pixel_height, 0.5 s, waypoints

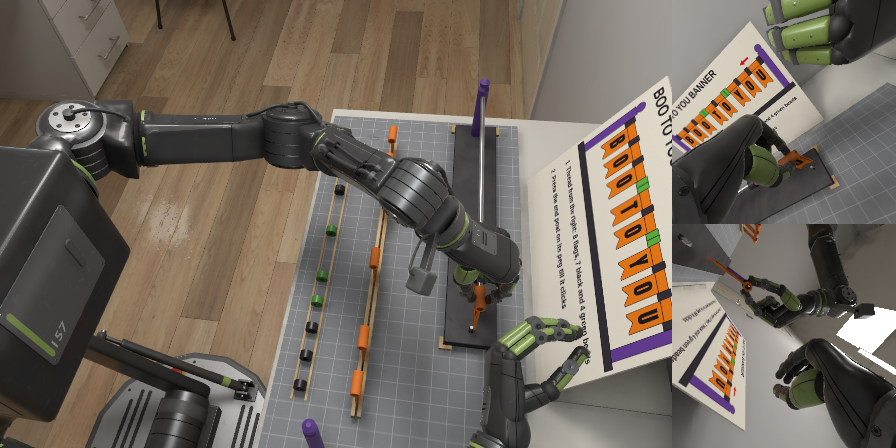R 220 606 256, 91 -12 40, -42 -27 87, 6, tips 15 36 124, 21 58 125, 4 58 125, -13 58 122, -28 60 109. L 153 707 378, 0 100 0, -99 0 16, 2, tips 16 -34 124, 17 -58 125, 6 -45 63, -10 -43 56, -22 -42 50. Base. Camera 844, -6 81 59, 100 7 0

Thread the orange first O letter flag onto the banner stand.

R570345238500500500501i500499500m500500500r500500500l500500500 L480278136500500500498t501489497i501511496m500500500r500501500l500500500 B500500500
